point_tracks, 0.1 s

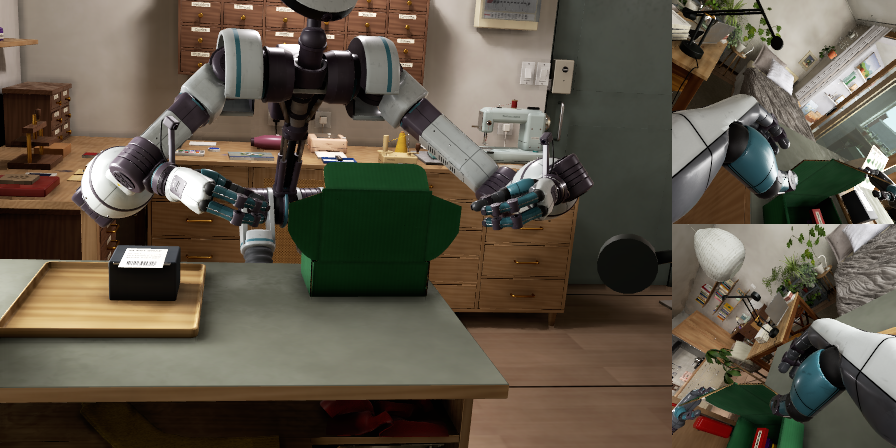R -146 -37 1420, 93 26 27, 17 34 -92, 38, tips 21 28 154, 29 87 154, 6 87 154. L 292 -28 1494, -97 24 -9, -16 -30 94, 38, tips 21 -29 153, 30 -87 154, 6 -87 154. Base. Camera 1361, 6 -97 -24
0: (192.1, 185.8, 1.388)
1: (254.6, 198.3, 1.447)
2: (257.0, 208.3, 1.393)
3: (0.021, 0.028, 0.154)
4: (0.029, 0.087, 0.154)
5: (0.006, 0.087, 0.154)
10: (543.5, 193.9, 1.505)
11: (480.2, 204.4, 1.521)
12: (490.5, 212.7, 1.466)
13: (0.021, -0.029, 0.153)
14: (0.030, -0.087, 0.154)
15: (0.006, -0.087, 0.154)
base: (0.000, 0.000, 0.000)

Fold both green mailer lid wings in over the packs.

0: (204.3, 189.8, 1.394)
1: (266.2, 202.5, 1.451)
2: (268.9, 212.0, 1.397)
10: (533.5, 197.2, 1.501)
11: (470.1, 207.4, 1.517)
12: (479.9, 216.0, 1.463)
13: (0.021, -0.030, 0.153)
14: (0.030, -0.086, 0.154)
